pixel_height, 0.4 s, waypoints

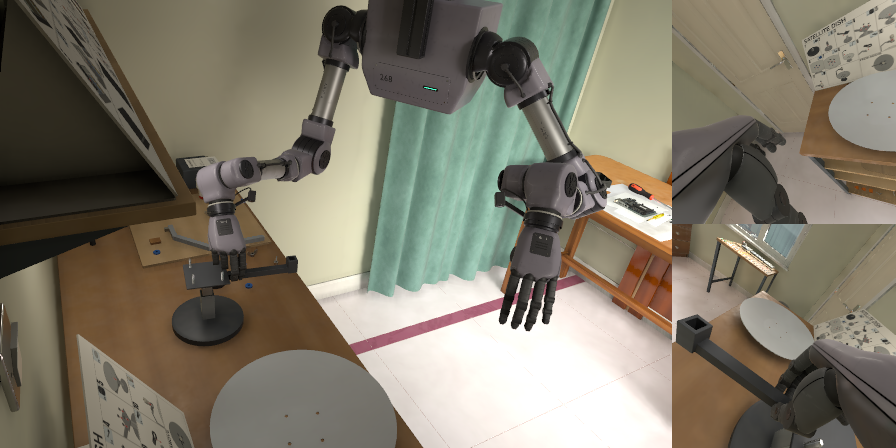R -173 717 973, 4 100 -3, 37 -4 -93, 10, tips 15 35 124, 22 60 125, 5 59 125, -12 43 56, -28 40 51. L 371 551 724, 0 100 0, 35 0 94, 96, tips 15 12 123, 26 -105 124, 5 -106 125, -16 -106 122, -40 -102 103. Base. Camera 857, 4 50 86, 100 -9 0

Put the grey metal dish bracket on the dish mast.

R235274133500500500490t505535482i498480491m500483491r500500500l500499501 L511299306 B500500500
